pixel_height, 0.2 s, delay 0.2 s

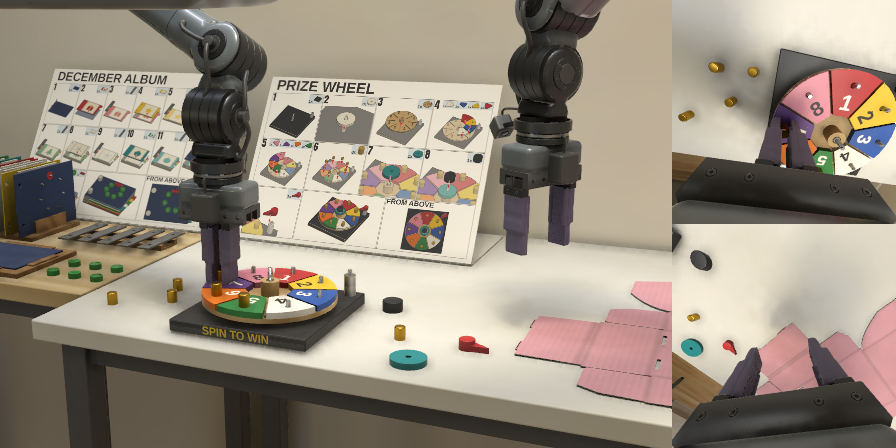R 252 309 1140, 0 100 0, 81 0 58, 66. L -154 365 1191, 0 100 0, 92 0 -38, 13. Base. Camera 421, 0 24 97, 100 1 0

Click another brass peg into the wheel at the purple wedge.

R537238112 L221271056500500500516 B500500500
